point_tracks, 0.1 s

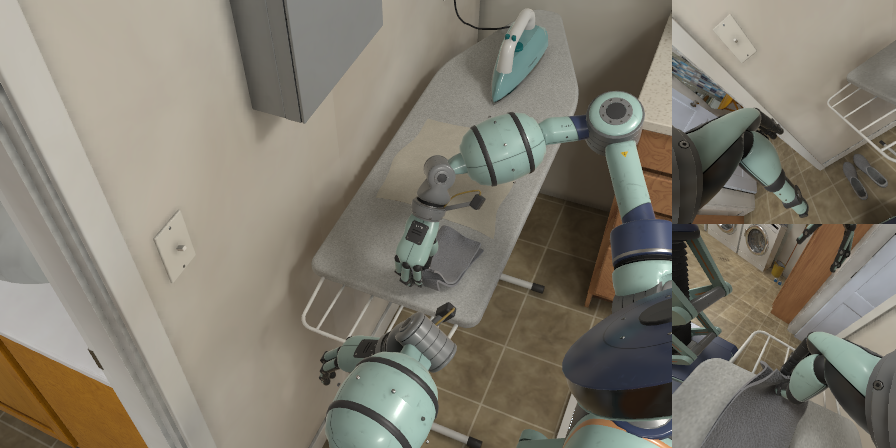R 167 105 1457, 11 63 77, -55 68 -48, 3, tips 14 38 124, 19 56 126, 2 56 127, -12 47 122. L 50 247 1175, 8 67 74, 89 29 -36, 96, tips 15 12 123, 21 -106 124, 4 -106 125, -13 -107 122. Camera 2097, -8 -67 -74
0: (418.4, 239.1, 1.365)
1: (422.9, 272.5, 1.462)
2: (417.2, 280.8, 1.451)
3: (0.014, 0.038, 0.124)
4: (0.019, 0.056, 0.126)
5: (0.002, 0.056, 0.127)
6: (-0.012, 0.047, 0.122)
10: (362.3, 336.8, 1.086)
11: (400.2, 392.8, 1.154)
12: (334.1, 366.1, 1.196)
13: (0.015, 0.012, 0.123)
14: (0.021, -0.106, 0.124)
15: (0.004, -0.106, 0.125)
16: (-0.013, -0.107, 0.122)

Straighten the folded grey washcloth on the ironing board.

0: (424.8, 228.3, 1.375)
1: (427.4, 264.2, 1.470)
2: (422.2, 271.1, 1.460)
3: (0.019, 0.070, 0.108)
4: (0.020, 0.035, 0.117)
5: (0.005, 0.042, 0.120)
6: (-0.012, 0.048, 0.122)
10: (362.6, 336.7, 1.086)
11: (400.4, 392.7, 1.154)
12: (334.3, 366.0, 1.196)
